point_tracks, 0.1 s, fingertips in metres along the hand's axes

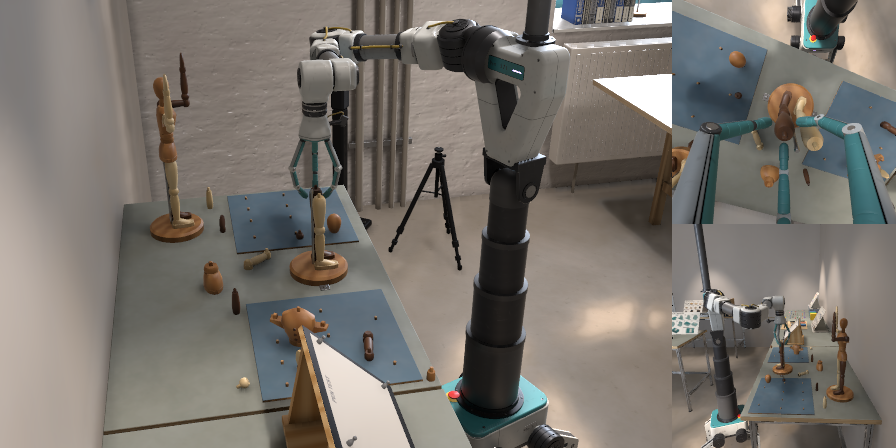R -51 -81 1948, 0 89 45, 3 45 -89, 42, tips 0 -28 199, 24 14 199, -24 14 199. Base. Camera 1050, 0 -88 -47
0: (313.9, 145.2, 1.894)
1: (314.3, 185.3, 1.976)
2: (314.4, 195.8, 1.920)
3 thumb: (0.000, -0.028, 0.199)
4 index: (0.024, 0.014, 0.199)
5 middle: (-0.024, 0.014, 0.199)
base: (0.000, 0.000, 0.000)

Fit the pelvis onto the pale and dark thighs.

0: (314.0, 145.3, 1.894)
1: (314.4, 184.9, 1.978)
2: (314.5, 196.3, 1.918)
3 thumb: (0.000, -0.030, 0.199)
4 index: (0.026, 0.015, 0.199)
5 middle: (-0.026, 0.015, 0.199)
